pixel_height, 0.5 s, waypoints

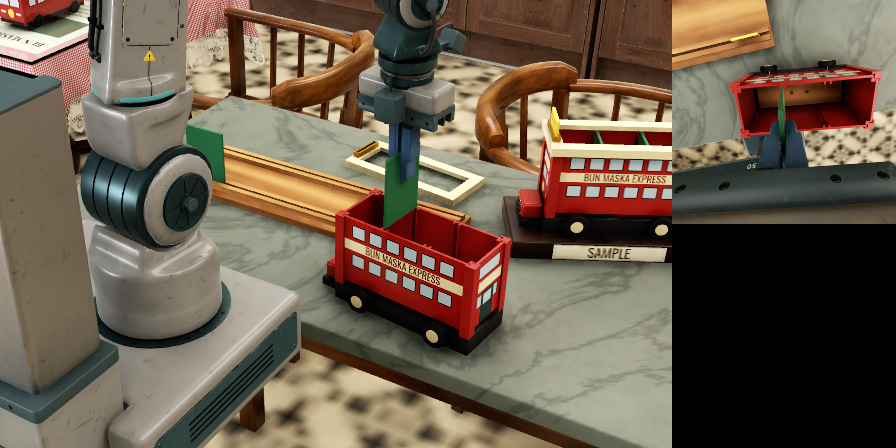R 87 570 1082, 0 100 0, 79 0 -61, 3. Base. Camera 774, 0 52 86, 100 -1 0

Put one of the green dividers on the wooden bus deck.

R401196162500500500497 B500500500
